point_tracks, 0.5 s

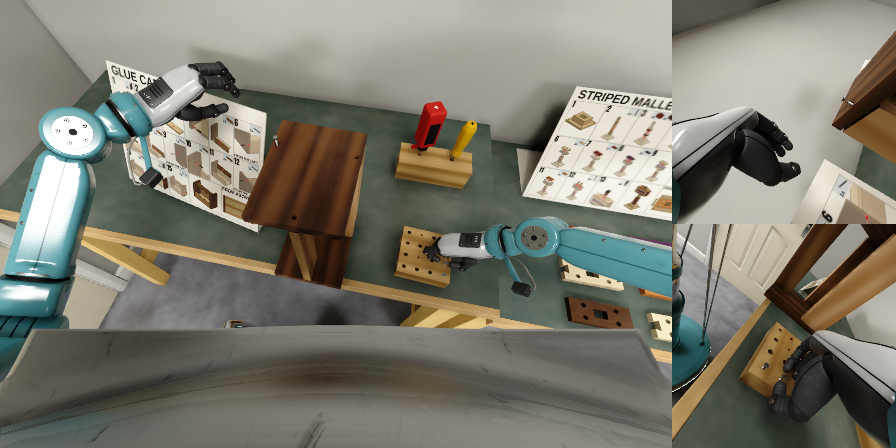R 251 91 684, 0 47 88, -93 -33 17, 9, tips 18 30 106, 18 64 107, 6 43 74. L -194 -221 517, 42 -25 87, -62 62 48, 21, tips 15 -29 124, 21 -64 126, 4 -65 125. Base. Head 0 62. Camera 1478, 0 -47 -88
0: (461.9, 240.4, 0.578)
1: (448.4, 264.1, 0.682)
2: (436.1, 259.7, 0.687)
3: (0.018, 0.030, 0.106)
4: (0.018, 0.064, 0.107)
5: (0.006, 0.043, 0.074)
10: (161.7, 88.0, 0.412)
11: (220.4, 107.4, 0.526)
12: (230.5, 88.3, 0.507)
13: (0.015, -0.029, 0.124)
14: (0.021, -0.064, 0.126)
15: (0.004, -0.065, 0.125)
base: (0.000, 0.000, 0.000)
head: (0.000, 1.084)

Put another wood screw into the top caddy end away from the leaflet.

0: (462.1, 241.3, 0.581)
1: (447.0, 264.2, 0.685)
2: (438.5, 261.3, 0.688)
3: (0.018, 0.035, 0.106)
4: (0.019, 0.057, 0.108)
5: (0.007, 0.043, 0.074)
10: (162.0, 87.9, 0.412)
11: (220.6, 107.4, 0.526)
12: (230.9, 88.1, 0.507)
13: (0.015, -0.028, 0.125)
